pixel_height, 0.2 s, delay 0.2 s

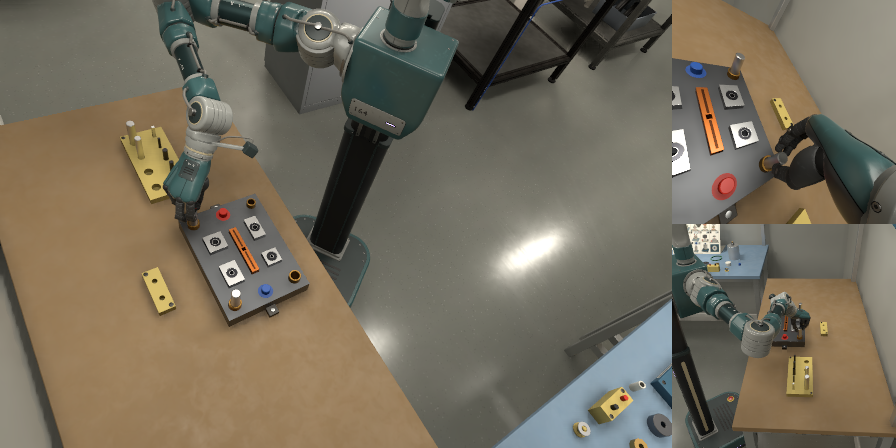R -134 884 589, -2 100 -1, -32 -2 -95, 17, tips 15 30 125, 24 62 126, 7 63 126, -10 43 56, -22 42 51. Base. Camera 980, 18 81 55, 98 -21 0

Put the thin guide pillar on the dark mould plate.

R184192131500495500508t500495500i500506500m500505500r500498508l501498506 B500500500
